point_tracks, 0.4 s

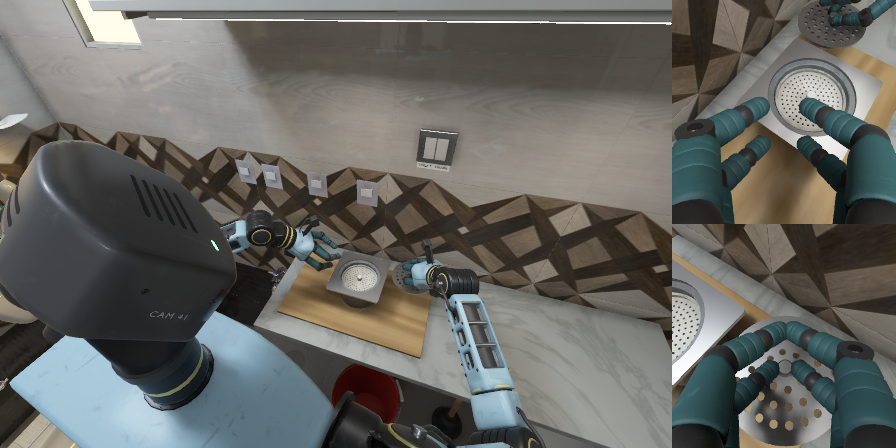R 217 126 876, -18 0 98, 96 -21 17, 0, tips 19 -3 131, 19 7 131, -19 13 131, -19 -11 131. L -15 87 872, 76 35 55, 24 63 -74, 22, tips 18 19 131, 19 -19 131, -19 -19 131, -19 19 131. Base. Camera 1660, -5 -75 -66
0: (432.7, 275.0, 0.758)
1: (408.8, 268.6, 0.874)
2: (415.3, 267.0, 0.878)
3: (0.019, -0.003, 0.131)
4: (0.019, 0.007, 0.131)
5: (-0.019, 0.013, 0.131)
6: (-0.019, -0.011, 0.131)
10: (294.1, 240.2, 0.806)
11: (331.5, 259.2, 0.856)
12: (328.1, 248.7, 0.887)
13: (0.018, 0.019, 0.131)
14: (0.019, -0.019, 0.131)
15: (-0.019, -0.019, 0.131)
16: (-0.019, 0.019, 0.131)
base: (0.000, 0.000, 0.000)

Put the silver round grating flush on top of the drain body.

0: (403.5, 263.8, 0.737)
1: (382.8, 258.9, 0.853)
2: (389.7, 257.1, 0.857)
3: (0.019, 0.008, 0.125)
4: (0.019, -0.011, 0.121)
5: (-0.019, -0.005, 0.123)
6: (-0.019, 0.007, 0.122)
10: (263.1, 237.0, 0.810)
11: (302.5, 252.9, 0.868)
12: (298.5, 243.1, 0.898)
16: (-0.019, 0.020, 0.131)
